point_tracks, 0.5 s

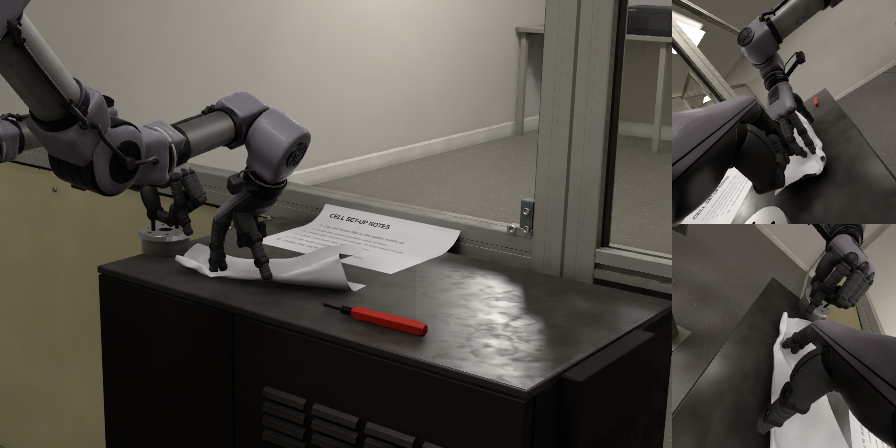R -145 68 1708, 10 98 19, -68 -8 73, 96, tips 15 -12 123, 26 104 125, 5 106 125, -11 40 66, -27 38 60. L -231 6 1772, 50 86 -4, -74 46 50, 0, tips 20 -43 81, 20 -44 123, 5 -43 74, -11 -40 66, -27 -38 60. Base. Camera 515, 1 -97 -25
0: (231.2, 190.2, 1.685)
1: (264.5, 271.5, 1.666)
2: (217.1, 263.6, 1.750)
3: (0.015, -0.012, 0.123)
4: (0.026, 0.104, 0.125)
5: (0.005, 0.106, 0.125)
6: (-0.011, 0.040, 0.066)
7: (-0.027, 0.038, 0.060)
10: (151.2, 161.3, 1.777)
11: (184.7, 229.4, 1.777)
12: (193.2, 223.7, 1.767)
13: (0.020, -0.043, 0.081)
14: (0.020, -0.044, 0.123)
15: (0.005, -0.043, 0.074)
16: (-0.011, -0.040, 0.066)
17: (-0.027, -0.038, 0.060)
base: (0.000, 0.000, 0.000)

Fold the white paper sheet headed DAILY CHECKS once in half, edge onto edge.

0: (225.9, 192.9, 1.680)
1: (252.8, 275.9, 1.652)
2: (216.4, 266.1, 1.748)
4: (0.025, 0.105, 0.125)
7: (-0.027, 0.037, 0.060)
10: (150.7, 161.6, 1.777)
11: (184.1, 229.8, 1.776)
12: (192.6, 224.0, 1.766)
13: (0.021, -0.044, 0.080)
14: (0.020, -0.045, 0.123)
